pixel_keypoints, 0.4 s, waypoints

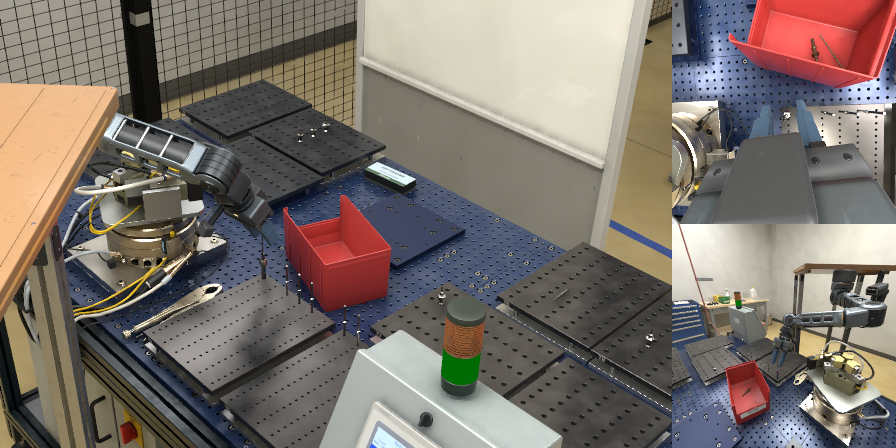R -147 19 1959, 32 53 79, 76 35 -55, 34. Camera 1225, 1 -84 -54

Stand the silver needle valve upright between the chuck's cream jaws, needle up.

R406510521419548520438563520
